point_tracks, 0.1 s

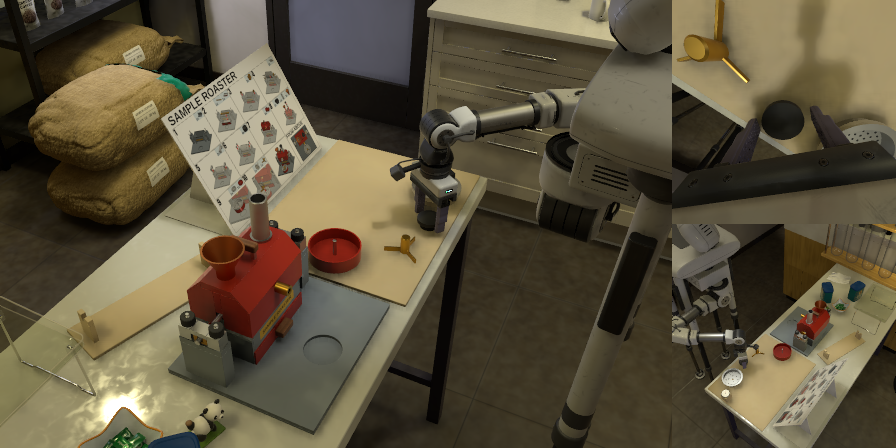R 208 -16 1499, 0 78 62, -45 -55 70, 70. Base. Camera 947, 0 -79 -62
0: (433.5, 171.0, 1.424)
1: (440.0, 227.3, 1.467)
2: (417.5, 205.1, 1.530)
base: (0.000, 0.000, 0.000)

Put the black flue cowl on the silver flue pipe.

0: (433.6, 171.0, 1.424)
1: (434.9, 222.2, 1.481)
2: (422.4, 209.9, 1.516)
